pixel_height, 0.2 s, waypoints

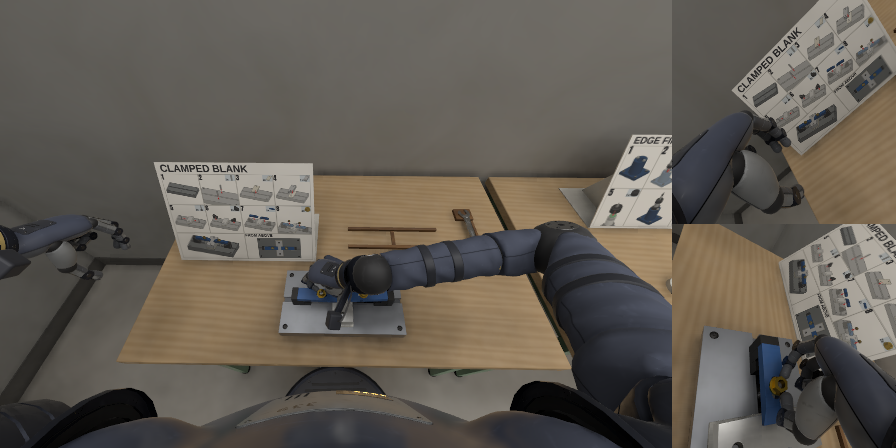R -34 598 229, -2 100 -1, -84 -2 54, 4, tips 11 33 108, 22 61 109, 7 44 72, -10 41 63, -22 41 57. L -434 408 221, 0 100 0, -16 0 -99, 49, tips 15 -15 124, 24 -78 125, 6 -79 125, -10 -40 66, -21 -39 60. Base. Camera 681, 0 80 59, 100 0 0

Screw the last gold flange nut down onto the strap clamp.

R321290082500500500496t508505497i497494497m500500500r500500500l500500500 L107257272500500500501t500500500i500500500m500500500r500500499l500500500
